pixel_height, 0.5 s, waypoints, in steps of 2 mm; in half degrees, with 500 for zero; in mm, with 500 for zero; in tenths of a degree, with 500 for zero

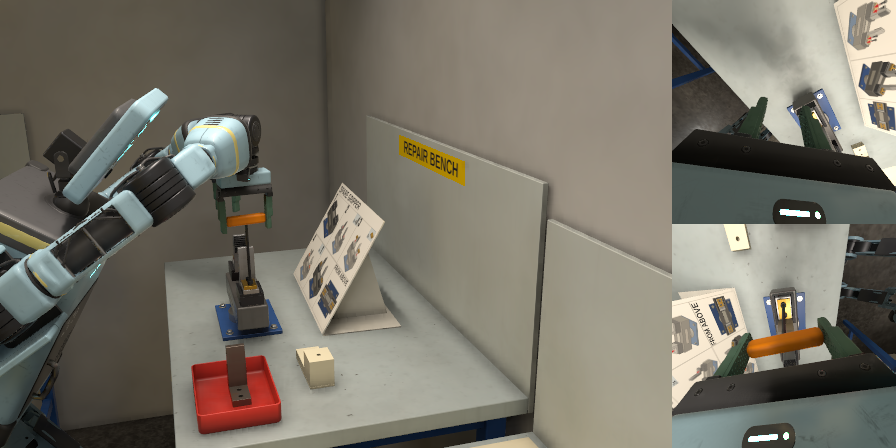R -206 413 1441, 0 100 0, -93 0 -36, 89. L -296 446 1744, 0 100 0, 86 0 -51, 46. Base. Camera 1546, -1 28 96, 100 2 0

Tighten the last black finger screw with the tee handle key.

R246224566500635502490 L227205550 B500500500
